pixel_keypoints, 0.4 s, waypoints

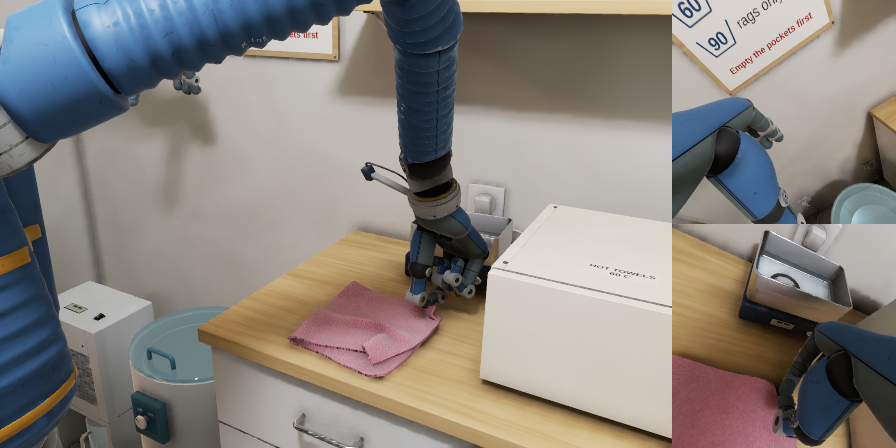R 174 156 1188, -21 96 17, 73 4 68, 0, tips 30 63 176, 34 82 178, 11 72 101, -19 69 90. L -396 -307 1448, 1 93 36, -53 31 -79, 154, tips 26 17 196, 37 -167 198, 7 -168 200, -22 -169 194. Camera 600, -1 -93 -36

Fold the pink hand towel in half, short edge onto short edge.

R605531501585622499594621502t501509496i502491495m500499501r500500500 L322219500299308500355292500
